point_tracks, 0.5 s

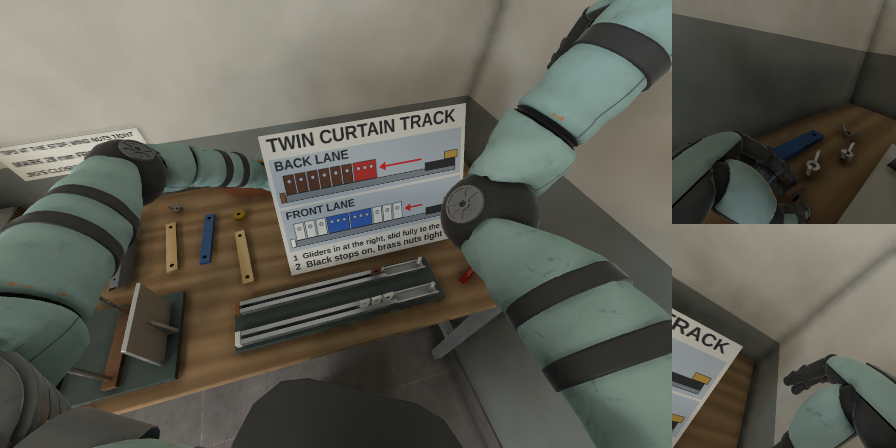R 311 -195 355, 2 62 79, 20 -77 60, 81, tips 13 -10 103, 18 89 104, 3 89 105. L 0 -108 738, 78 50 37, -17 74 -65, 18, tips 13 -24 105, 18 -55 105, 3 -55 105. Base. Head 12 46. Camera 545, -2 -62 -79
0: (649.6, -51.2, 0.261)
1: (581.6, 95.4, 0.325)
2: (556.6, 61.8, 0.386)
3: (0.013, -0.010, 0.103)
4: (0.018, 0.089, 0.104)
5: (0.003, 0.089, 0.105)
10: (298.8, 158.6, 0.693)
11: (333.8, 188.6, 0.726)
12: (336.0, 179.7, 0.750)
13: (0.013, -0.024, 0.105)
14: (0.018, -0.055, 0.105)
15: (0.003, -0.055, 0.105)
base: (0.000, 0.000, 0.000)
head: (0.201, 0.800)

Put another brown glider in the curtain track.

0: (649.6, -51.2, 0.261)
1: (581.5, 95.4, 0.325)
2: (556.6, 61.8, 0.386)
10: (299.0, 158.7, 0.693)
11: (334.3, 187.1, 0.730)
12: (335.7, 181.3, 0.746)
13: (0.013, -0.032, 0.105)
14: (0.018, -0.047, 0.105)
15: (0.003, -0.048, 0.105)
head: (0.204, 0.799)
